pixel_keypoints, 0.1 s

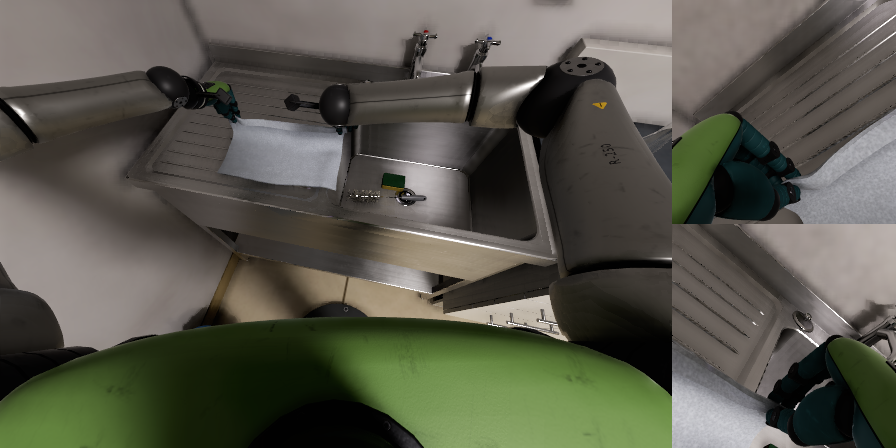R 14 -277 644, 3 26 97, 17 -95 25, 0, tips 16 39 125, 22 54 126, 6 54 126, -13 47 121, -28 49 109. L -304 -321 669, 3 27 96, -17 95 -26, 0, tips 14 -39 125, 22 -53 127, 2 -52 126, -13 -47 122, -28 -49 109. Camera 813, 0 -44 -90

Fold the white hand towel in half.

R502306485503361489503355486t504539479i497478490m500489494l500500500 L373288486394345489397336489t506461480i498524489m502511494r500500500l501499500
